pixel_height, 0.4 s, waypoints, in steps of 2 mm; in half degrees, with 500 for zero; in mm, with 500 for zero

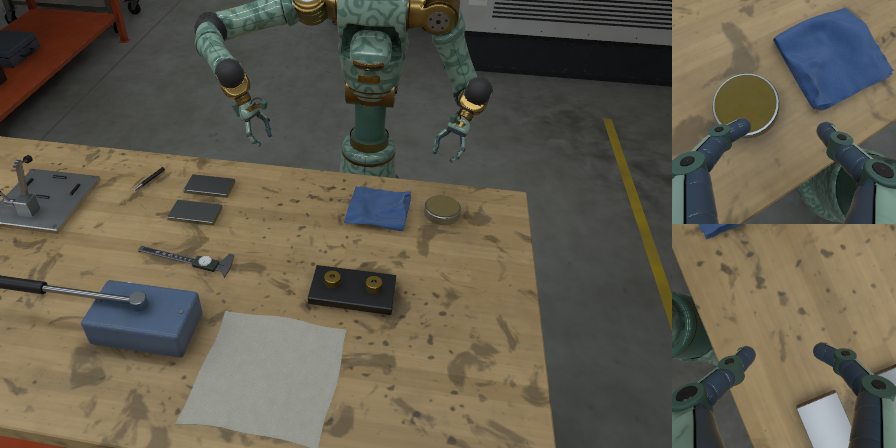R -175 781 1189, 41 88 -24, -50 0 -87, 34, tips 0 -22 96, 0 22 97. L 269 817 1173, -46 74 -49, -73 0 69, 39, tips 0 25 97, 0 -25 97. Camera 1829, 0 67 75, 100 0 0

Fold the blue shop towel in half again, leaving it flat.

R263137524t500500500i500500501 L469147522503520498499t500500500i500500500
